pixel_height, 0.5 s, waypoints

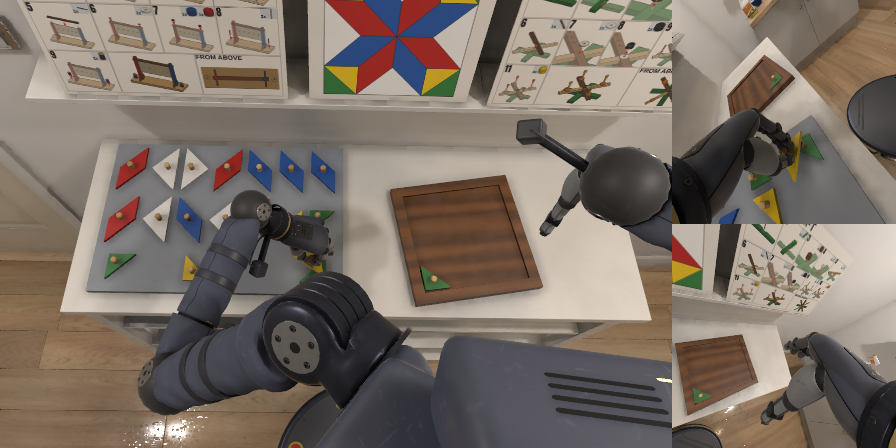R 338 592 312, 0 100 0, 65 0 76, 96, tips 15 -12 123, 21 106 124, 4 106 125, -13 107 122, -28 104 102. L -26 981 366, 0 100 0, -100 0 2, 6, tips 15 -35 125, 24 -54 126, 7 -58 126, -10 -41 63, -21 -40 57. Base. Camera 1057, 2 91 41, 100 -3 0

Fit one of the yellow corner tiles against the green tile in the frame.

R568198465 L404260077500495500494t500495499i500501500m500504499r500500500l500500500
